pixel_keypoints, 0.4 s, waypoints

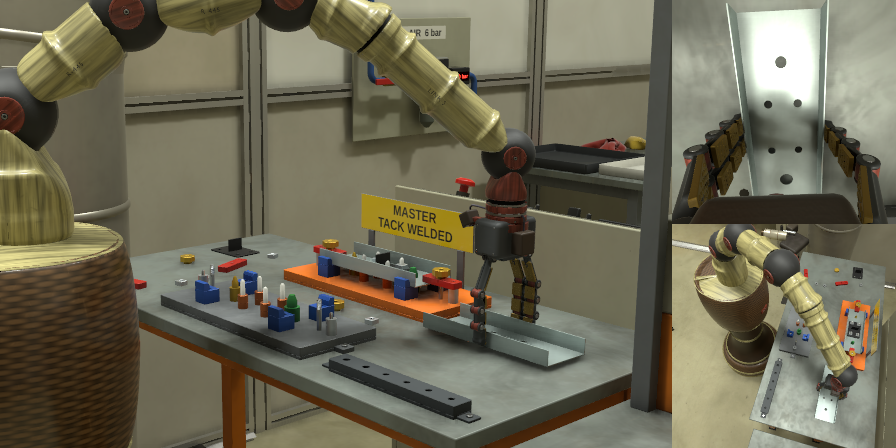R 263 165 1697, -1 98 20, -77 13 -63, 90. Base. Camera 530, 0 -98 -20

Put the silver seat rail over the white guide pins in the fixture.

R667499494686602493643618496
